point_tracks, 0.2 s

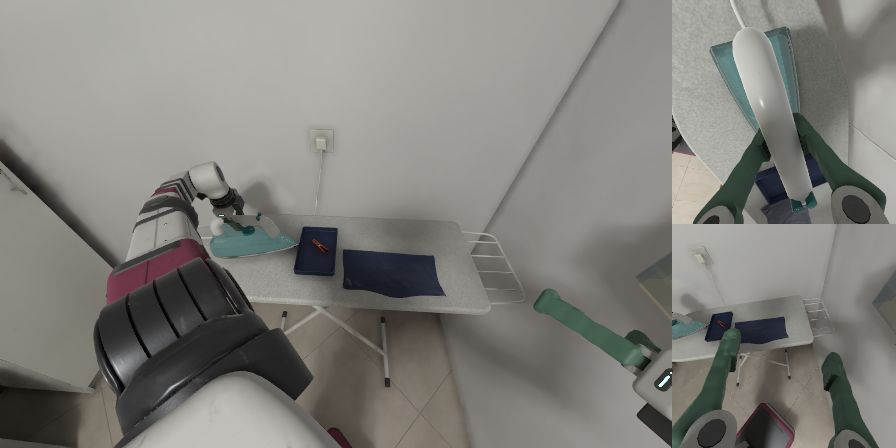R 298 117 294, 8 -19 98, 90 43 1, 100. L -308 -3 815, 7 55 83, 6 -83 55, 17. Camera 1566, 0 -71 -70
0: (748.6, 423.5, 0.177)
1: (545.8, 301.3, 0.293)
2: (638.3, 345.5, 0.294)
10: (223.1, 198.4, 0.715)
11: (240.7, 217.4, 0.825)
12: (237.7, 226.9, 0.805)

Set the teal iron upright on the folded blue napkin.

0: (747.0, 422.0, 0.177)
1: (545.3, 300.7, 0.294)
2: (637.7, 344.9, 0.295)
10: (222.9, 197.2, 0.714)
11: (239.9, 218.5, 0.819)
12: (238.2, 223.7, 0.808)
